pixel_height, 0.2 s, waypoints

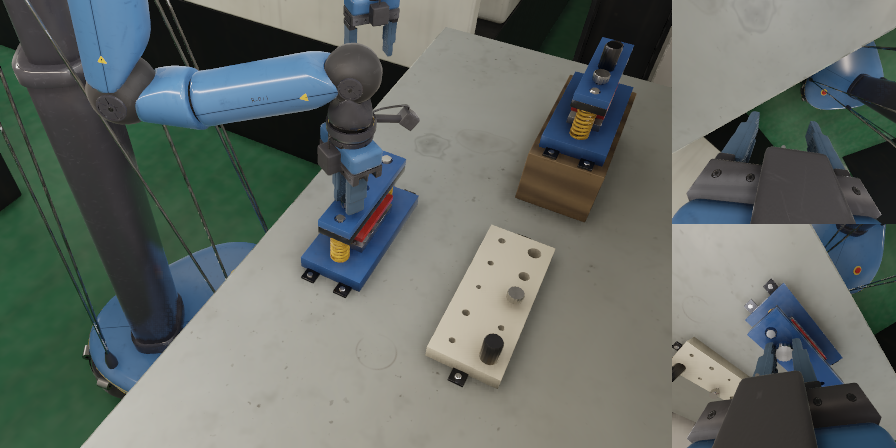R 23 656 672, 0 100 0, -50 0 86, 25. L 69 641 1074, 0 100 0, -94 0 -34, 68. Base. Camera 789, 0 73 69, 100 0 0

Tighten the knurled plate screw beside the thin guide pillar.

R348198132500539500515 L368050147 B500500500
